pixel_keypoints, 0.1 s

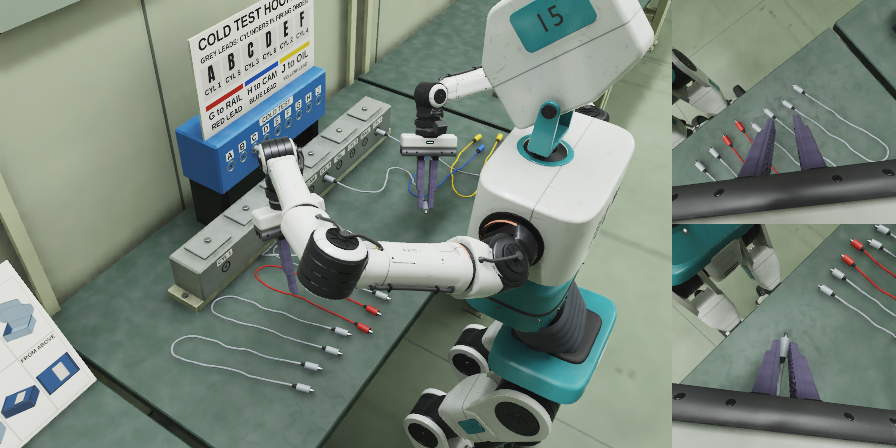R 219 -52 1526, -1 96 27, -100 -1 -1, 13. L -65 115 1204, 15 91 38, -90 28 -33, 27. Base. Camera 1103, 1 -73 -68

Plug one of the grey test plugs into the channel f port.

R586386489584460489576459490 L455503500 B500500500
